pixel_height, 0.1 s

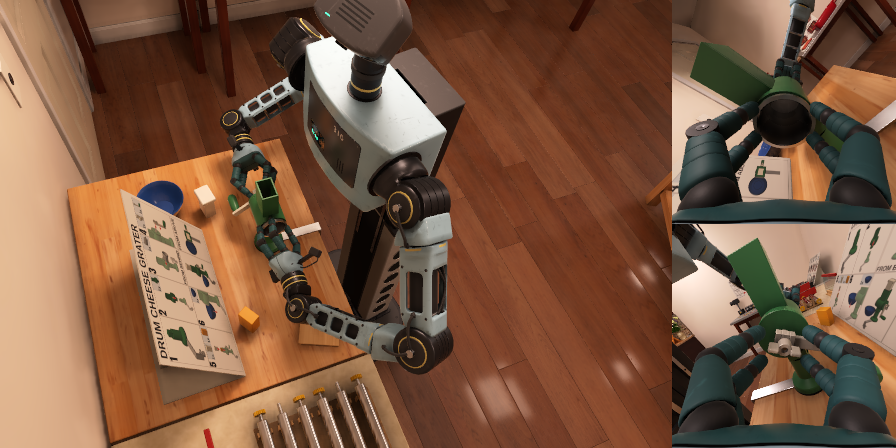R -101 1160 801, 35 0 -94, -85 41 -32, 38, tips 19 -27 131, 19 27 131, -19 27 131, -19 -27 131. L -54 1161 680, -37 0 93, 53 82 21, 50, tips 19 33 130, 19 -33 130, -19 -32 130, -19 33 130. Base. Camera 1301, 7 85 52, 100 -8 0

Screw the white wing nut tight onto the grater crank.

R257188141475500566501i500500500m500501500r500500500 L273229140525500437485t500479495i508532489m508532489r508467488 B500500500
